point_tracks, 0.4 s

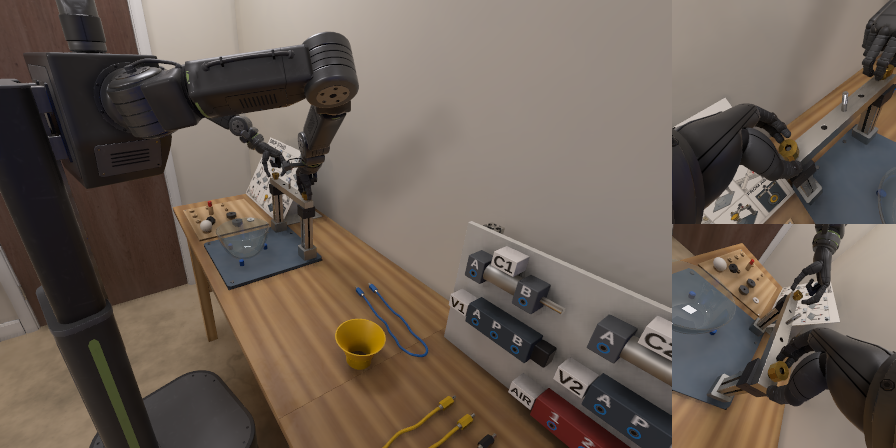R -90 -92 1017, 9 87 48, -39 -42 82, 34, tips 12 16 104, 20 62 106, 5 62 105, -9 34 55, -18 33 50. L -217 -181 1193, 11 99 7, -96 13 -26, 34, tips 13 -16 105, 20 -63 105, 6 -63 105, -8 -34 55, -18 -33 50. Base. Camera 590, 2 -90 -44
0: (299.9, 154.8, 0.959)
1: (308.4, 196.0, 0.995)
2: (302.8, 190.0, 1.039)
3: (0.012, 0.016, 0.104)
4: (0.020, 0.062, 0.106)
5: (0.005, 0.062, 0.105)
6: (-0.009, 0.034, 0.055)
7: (-0.018, 0.033, 0.050)
10: (270.2, 138.7, 1.184)
11: (266.8, 173.2, 1.186)
12: (282.0, 171.9, 1.200)
13: (0.013, -0.016, 0.105)
14: (0.020, -0.063, 0.105)
15: (0.006, -0.063, 0.105)
16: (-0.008, -0.034, 0.055)
17: (-0.018, -0.033, 0.050)
base: (0.000, 0.000, 0.000)

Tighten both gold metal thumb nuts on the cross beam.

0: (286.7, 160.7, 0.948)
1: (308.6, 195.8, 0.999)
2: (301.4, 189.9, 1.041)
3: (0.013, 0.015, 0.104)
5: (0.005, 0.061, 0.105)
10: (267.4, 142.1, 1.217)
11: (266.3, 173.3, 1.185)
12: (281.2, 171.8, 1.204)
15: (0.005, -0.064, 0.105)
16: (-0.008, -0.034, 0.054)
17: (-0.018, -0.033, 0.049)
